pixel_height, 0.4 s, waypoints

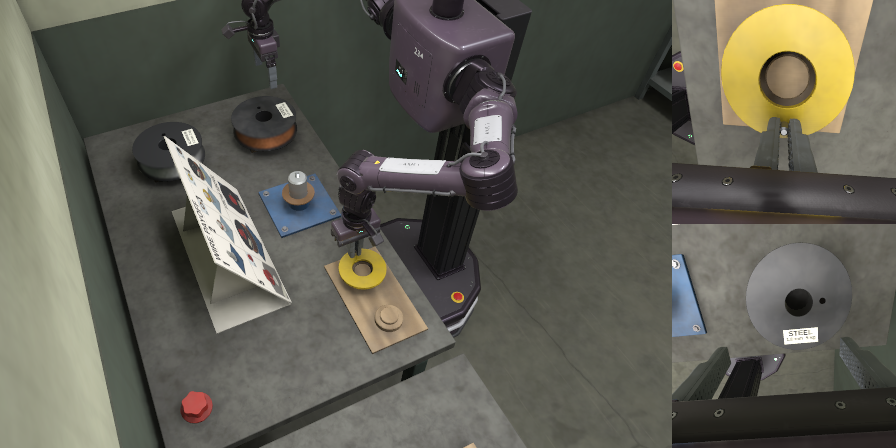R -193 922 1312, 0 100 0, -42 0 91, 110. L 53 1115 831, 0 100 0, -91 0 -42, 8. Base. Camera 1173, 0 77 64, 100 -1 0

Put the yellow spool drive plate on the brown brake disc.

R265071251 L341221117500500500492 B500500500
